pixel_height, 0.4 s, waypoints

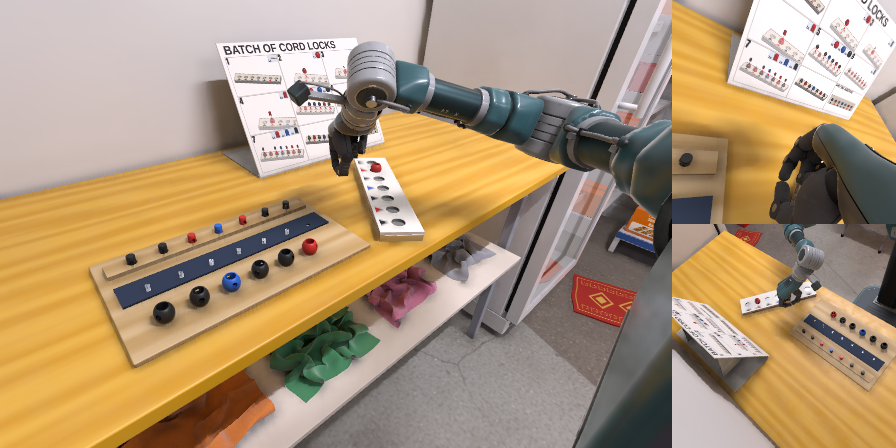R 19 292 644, -1 100 0, -18 0 98, 0, tips 18 35 107, 20 52 108, 6 43 70, -10 41 62, -21 40 56. Base. Camera 367, 2 53 84, 100 -4 0

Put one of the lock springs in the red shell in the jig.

R359159075500550500500t500502499i500498499m500500500r500500500l500500500 B500500500
